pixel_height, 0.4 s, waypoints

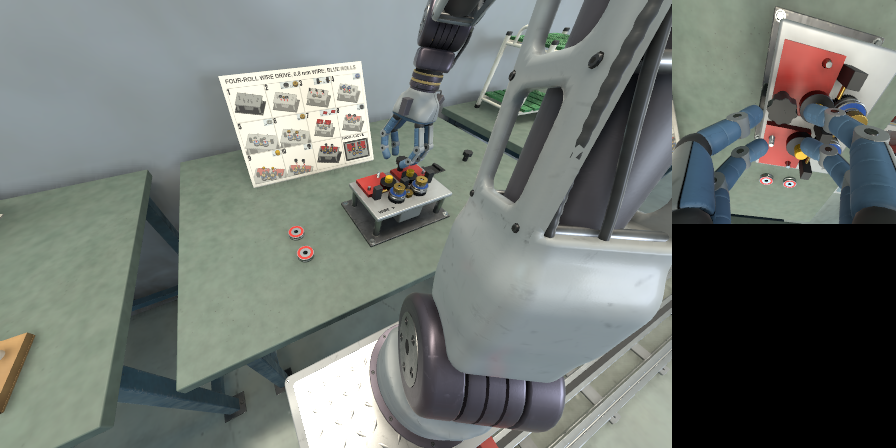R 160 303 500, -13 99 -9, 63 1 -77, 37, tips 19 -27 146, 18 26 147, -18 24 146, -18 -24 146. Base. Head -24 48. Camera 443, 0 74 67, 100 0 0

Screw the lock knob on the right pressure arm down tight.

R405157140499394499500t500500500i500501500m500501500r500499500 B500500500 E499500
